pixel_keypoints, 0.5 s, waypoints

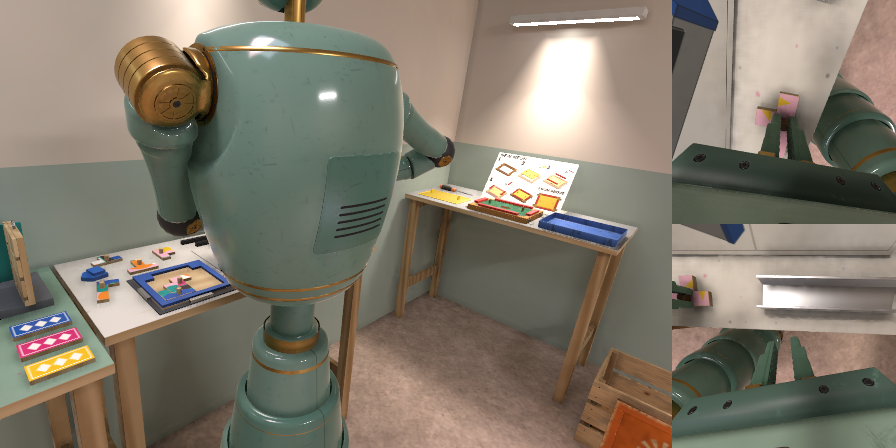R -40 66 1199, -30 86 42, 49 -24 84, 20. L -214 125 1136, -8 95 32, 71 28 -65, 11. Base. Camera 516, 8 -95 -32

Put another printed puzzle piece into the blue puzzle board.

L427500497428560501424556494
